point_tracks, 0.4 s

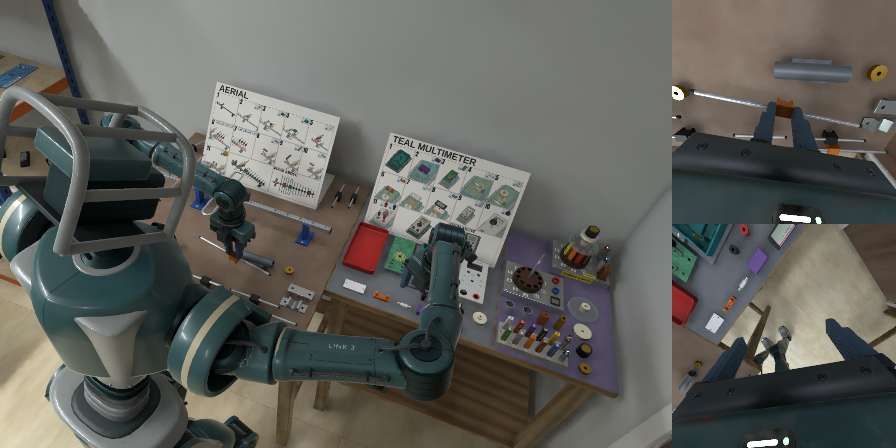R 200 177 1091, -12 70 71, 58 62 -52, 110. L -275 75 1274, -11 69 71, 87 42 -28, 23. Base. Camera 1056, 11 -70 -71
0: (434.9, 266.8, 1.006)
1: (402.6, 280.3, 1.125)
2: (440.8, 320.1, 1.057)
10: (231.1, 219.8, 1.189)
11: (239.7, 254.3, 1.268)
12: (226.9, 247.4, 1.280)
base: (0.000, 0.000, 0.000)

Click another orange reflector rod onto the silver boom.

0: (434.8, 266.7, 1.006)
1: (402.6, 280.3, 1.125)
2: (440.8, 320.0, 1.057)
10: (208.1, 192.7, 1.189)
11: (215.0, 228.9, 1.268)
12: (208.4, 222.2, 1.282)
